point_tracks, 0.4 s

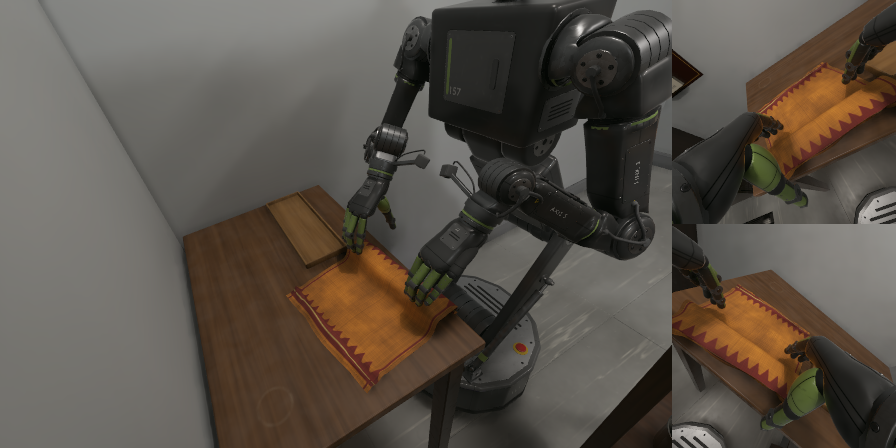R 94 30 740, 22 84 50, -77 47 -44, 96, tips 15 -11 123, 21 106 124, 4 106 125, -12 106 122, -28 104 103. L 192 106 616, 8 72 69, 86 -40 32, 96, tips 15 12 123, 21 -106 124, 3 -106 126, -12 -106 122, -27 -102 104. Base. Camera 549, -14 -79 -60
0: (365.9, 190.7, 0.680)
1: (391.6, 224.2, 0.766)
2: (356.5, 248.0, 0.715)
3: (0.015, -0.011, 0.123)
4: (0.021, 0.106, 0.124)
5: (0.004, 0.106, 0.125)
6: (-0.012, 0.106, 0.122)
7: (-0.028, 0.104, 0.103)
10: (441.9, 234.2, 0.533)
11: (454.3, 263.6, 0.635)
12: (409.3, 290.3, 0.598)
13: (0.015, 0.012, 0.123)
14: (0.021, -0.106, 0.124)
15: (0.003, -0.106, 0.126)
16: (-0.012, -0.106, 0.122)
17: (-0.027, -0.102, 0.104)
base: (0.000, 0.000, 0.000)

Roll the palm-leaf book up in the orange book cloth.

0: (362.8, 193.1, 0.679)
1: (393.8, 228.6, 0.750)
2: (356.1, 251.9, 0.705)
3: (0.015, -0.012, 0.124)
7: (-0.028, 0.105, 0.102)
10: (436.1, 236.6, 0.535)
11: (442.8, 260.4, 0.646)
12: (399.6, 287.8, 0.606)
13: (0.015, 0.013, 0.123)
15: (0.004, -0.107, 0.125)
16: (-0.012, -0.107, 0.122)
17: (-0.028, -0.105, 0.102)
